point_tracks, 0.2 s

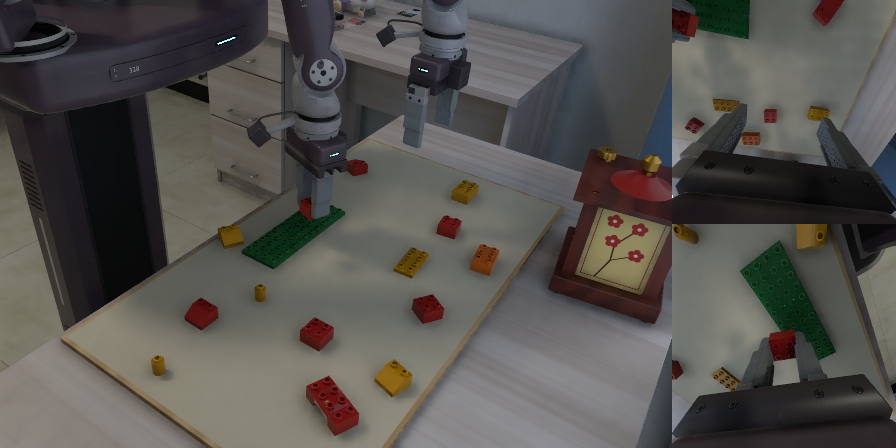R -35 -33 943, -6 82 56, -56 -49 67, 31. L 149 -155 968, -5 82 57, 58 -44 69, 94. Base. Camera 583, 5 -82 -57
0: (315.2, 132.0, 0.875)
1: (321.2, 209.8, 0.926)
2: (303.8, 194.4, 0.960)
10: (439.3, 52.4, 0.900)
11: (444.2, 114.9, 1.007)
12: (410.2, 138.2, 0.929)
base: (0.000, 0.000, 0.000)

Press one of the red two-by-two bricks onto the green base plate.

0: (317.7, 124.9, 0.894)
1: (323.3, 199.4, 0.950)
2: (306.7, 188.5, 0.974)
10: (439.3, 52.5, 0.899)
11: (444.2, 115.0, 1.007)
12: (410.1, 138.3, 0.928)
